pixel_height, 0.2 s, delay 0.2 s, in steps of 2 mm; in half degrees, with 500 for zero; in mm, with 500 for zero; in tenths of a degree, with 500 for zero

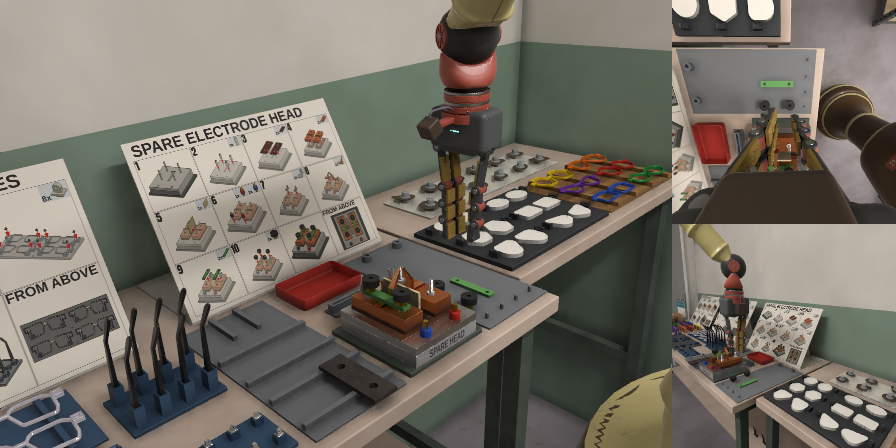R 172 384 900, 0 100 0, 70 0 -71, 22. Base. Camera 1342, -2 38 92, 100 5 0

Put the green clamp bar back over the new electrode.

R474229472501586499500 B500500500
